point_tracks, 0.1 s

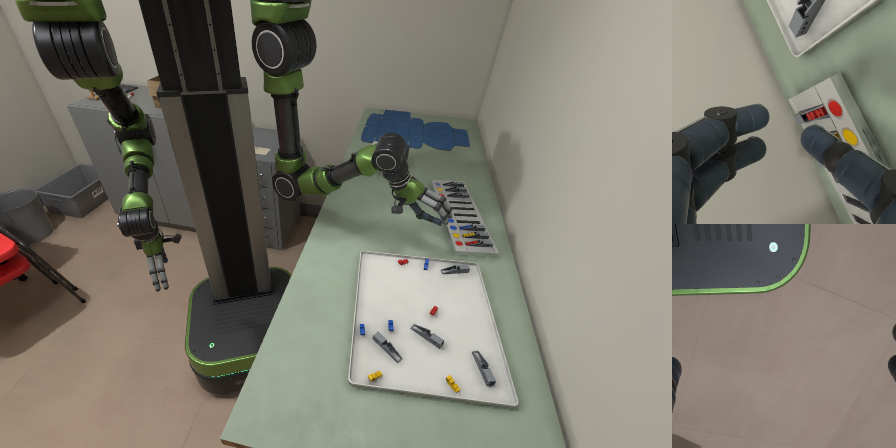R -559 154 1108, 3 86 51, 34 47 -82, 126, tips 0 -75 146, 12 74 147, -12 74 147. L 283 -14 920, 77 64 5, -29 27 92, 20, tips 0 19 145, 12 -18 146, -12 -18 146. Base. Camera 1476, 3 -79 -62
0: (150.8, 239.7, 1.048)
1: (163.7, 258.3, 1.168)
2: (160.4, 284.6, 1.049)
3: (0.000, -0.075, 0.146)
4: (0.012, 0.074, 0.147)
5: (-0.012, 0.074, 0.147)
10: (406.4, 189.1, 0.913)
11: (436.1, 219.9, 0.938)
12: (444.6, 215.6, 0.902)
13: (0.000, 0.019, 0.145)
14: (0.012, -0.018, 0.146)
15: (-0.012, -0.018, 0.146)
base: (0.000, 0.000, 0.000)

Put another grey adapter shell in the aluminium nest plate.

10: (401.7, 194.3, 0.897)
11: (431.1, 228.9, 0.909)
12: (441.8, 219.8, 0.884)
13: (0.000, 0.020, 0.145)
14: (0.012, -0.017, 0.146)
